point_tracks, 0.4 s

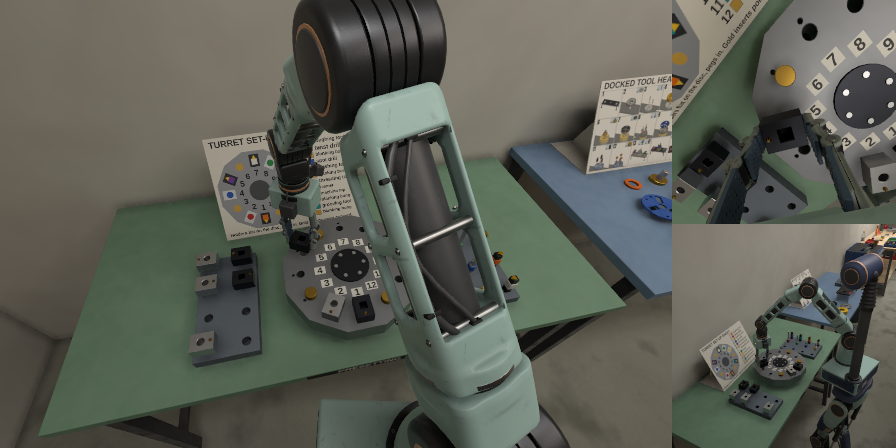R -87 36 780, 0 66 76, 95 24 -20, 51. Base. Camera 724, 0 -65 -76
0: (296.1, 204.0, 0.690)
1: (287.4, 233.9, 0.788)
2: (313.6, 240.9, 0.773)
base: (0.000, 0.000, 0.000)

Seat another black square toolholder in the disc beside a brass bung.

0: (297.2, 212.6, 0.711)
1: (290.7, 241.2, 0.808)
2: (312.0, 247.0, 0.796)
